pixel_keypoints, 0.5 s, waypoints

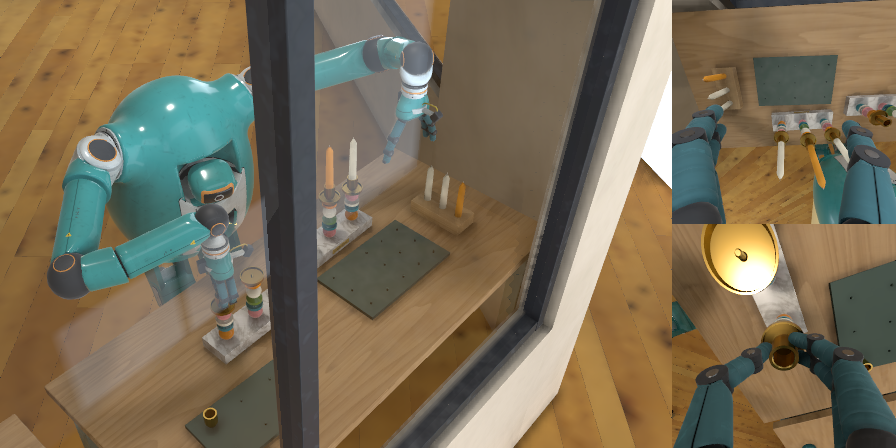R -261 167 1695, 0 74 67, 50 58 -64, 19, tips 0 -20 145, 12 13 145, -12 18 146. L 176 -190 1772, -1 75 67, -74 44 -51, 126, tips 0 75 145, 12 -74 147, -12 -74 147. Base. Camera 1432, 1 -75 -67

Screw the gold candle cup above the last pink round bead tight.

R381551500385601497388611503t500520491i500488494m500481492 L575318500 B500500500
